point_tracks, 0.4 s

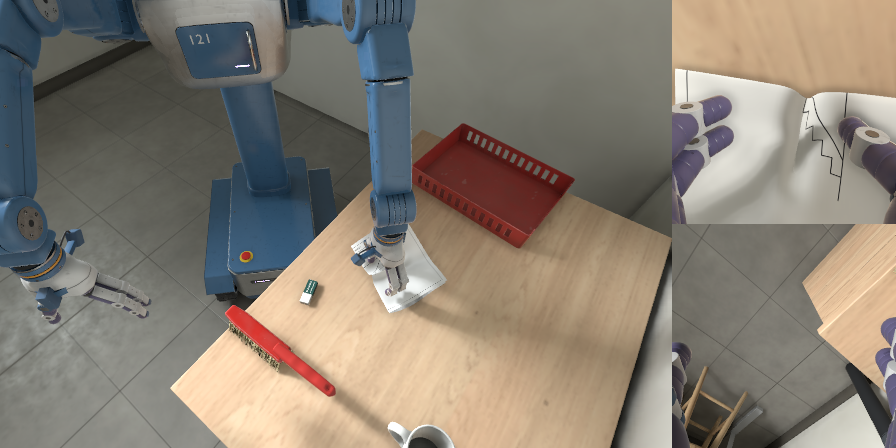R -406 149 650, 2 62 78, 99 -11 6, 126, tips 0 -75 146, 12 74 147, -12 74 147. L 106 112 869, 2 62 79, -48 -68 55, 73, tips 0 47 145, 12 -43 147, -12 -44 147. Camera 799, -2 -61 -80
0: (55.3, 273.9, 0.557)
1: (52.7, 315.9, 0.646)
2: (140.9, 305.0, 0.655)
3: (0.000, -0.075, 0.146)
4: (0.012, 0.074, 0.147)
5: (-0.012, 0.074, 0.147)
10: (385.9, 242.0, 0.774)
11: (370.4, 257.3, 0.894)
12: (392.9, 288.2, 0.843)
13: (0.000, 0.047, 0.145)
14: (0.012, -0.043, 0.147)
15: (-0.012, -0.044, 0.147)

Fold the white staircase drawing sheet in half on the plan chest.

10: (386.6, 239.1, 0.766)
11: (370.5, 254.5, 0.886)
12: (394.0, 286.5, 0.834)
13: (0.000, 0.048, 0.145)
14: (0.012, -0.046, 0.147)
15: (-0.012, -0.046, 0.147)
